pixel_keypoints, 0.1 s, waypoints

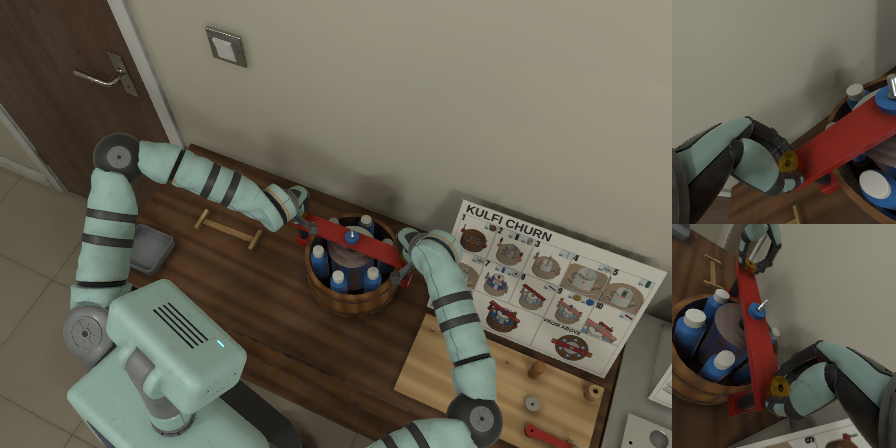R 150 70 1278, 4 51 86, -28 -82 50, 23, tips 12 22 104, 17 57 105, 3 57 105. L -79 -21 1341, 3 51 86, -24 84 -49, 22, tips 13 -22 104, 19 -57 106, 3 -56 105. Base. Camera 1352, -4 -50 -86

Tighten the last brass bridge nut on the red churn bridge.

R573504501568555504569539498t503516496i500489497m501495499 L459440500459491504468478496t500486496i499513496m500505498 B500500500
